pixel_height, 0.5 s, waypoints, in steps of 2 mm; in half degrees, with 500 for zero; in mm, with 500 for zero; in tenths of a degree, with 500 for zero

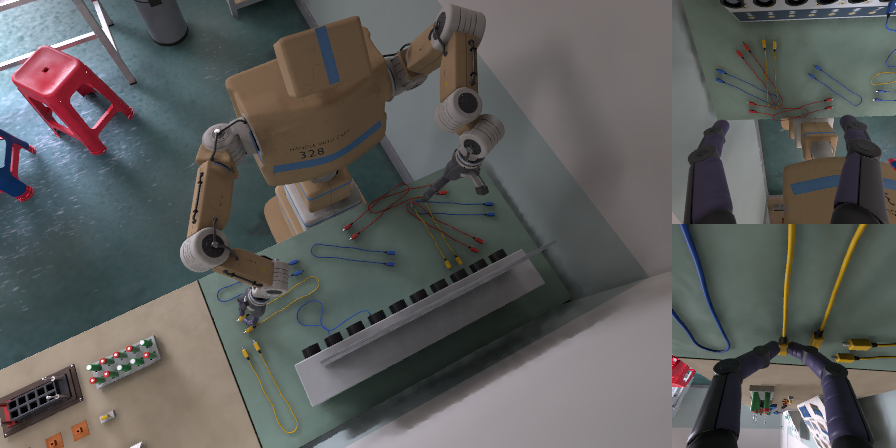R -280 1319 172, -42 87 -26, 52 0 -85, 6, tips 0 -12 145, 0 10 146. L 300 947 452, 0 100 0, -89 0 -45, 126, tips 0 75 146, 0 -74 147. Base. Camera 2144, 1 94 35, 100 -1 0

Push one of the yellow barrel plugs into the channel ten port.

R240314435500500501494t500511495i500482491 L449185599500500500500 B500500500
